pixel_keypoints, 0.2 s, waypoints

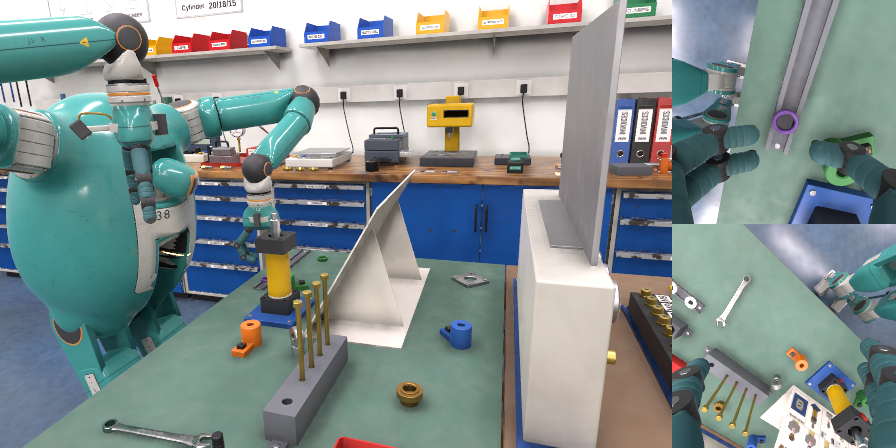R -293 -32 731, 4 96 27, -43 -22 88, 126, tips 0 -76 145, 12 74 147, -12 74 147. L -179 94 1191, 4 96 26, 99 0 -12, 38, tips 0 28 129, 12 -27 131, -12 -27 130. Base. Camera 457, -4 -96 -26

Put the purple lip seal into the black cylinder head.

R298349500t500500500i500500500m500500500 L425495505438565505419564505t500500500i500500500m500500500 B500500500
